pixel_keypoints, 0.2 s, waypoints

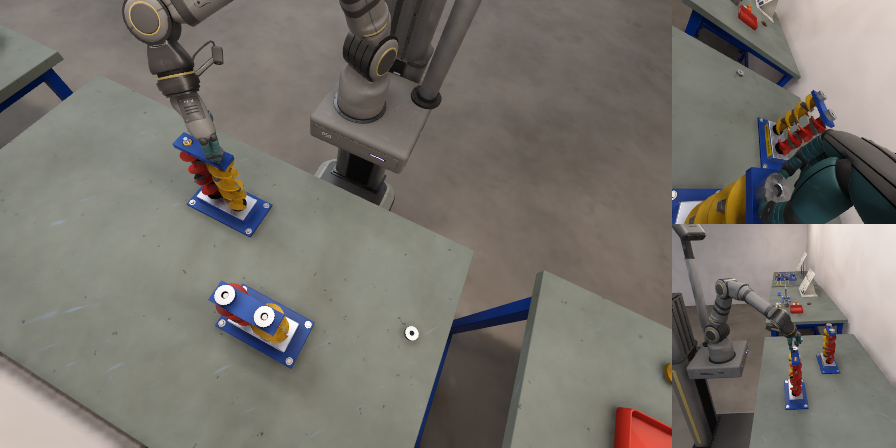R -236 -140 585, -8 42 90, 39 85 -36, 13, tips 13 21 104, 13 56 105, 5 37 60. Base. Camera 1502, 8 -42 -90

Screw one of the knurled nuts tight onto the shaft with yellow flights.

R358321499379386497379398503t503527490i504472488m500500497 B500500500
